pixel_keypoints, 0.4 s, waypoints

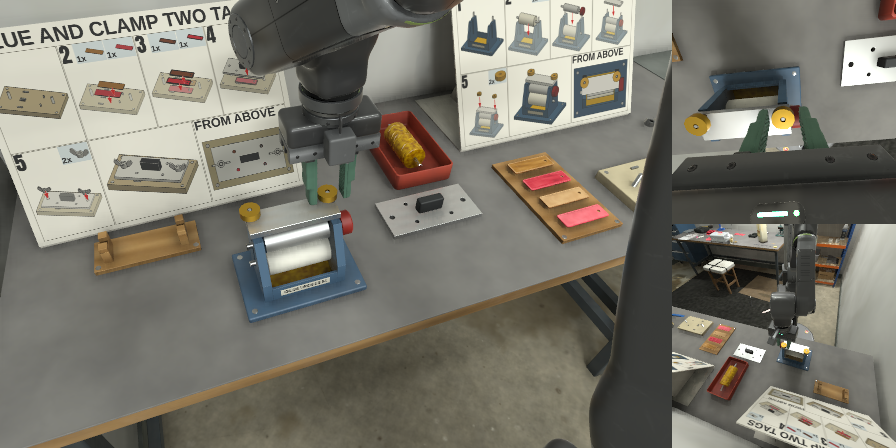R -10 -45 600, -3 69 72, 94 -22 25, 35. Base. Camera 535, 2 -69 -72

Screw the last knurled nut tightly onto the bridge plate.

R492330501484450507498445494 B500500500
